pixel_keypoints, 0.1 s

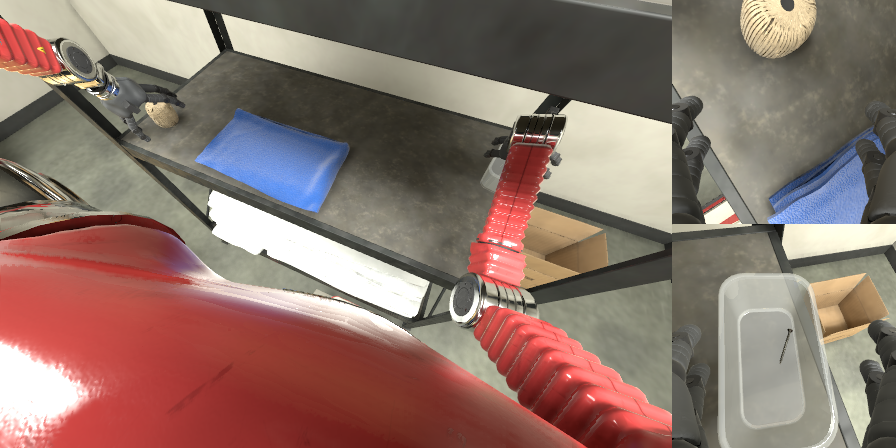R 497 -177 631, 54 -5 84, 74 51 -45, 126, tips 18 -74 147, 18 74 146, -18 74 146, -18 -75 146. L -521 -316 687, 4 -2 100, 73 -68 -4, 126, tips 18 72 147, 18 -72 146, -18 -72 146, -18 72 146. Head 25 63. Camera 1426, 0 -45 -89

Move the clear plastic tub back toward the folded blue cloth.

R681394535650394526704422534t500501500i500500500m500500500r500500500 L279298496337307495299353497t500502500i500499500m500499500r500501500 E500500
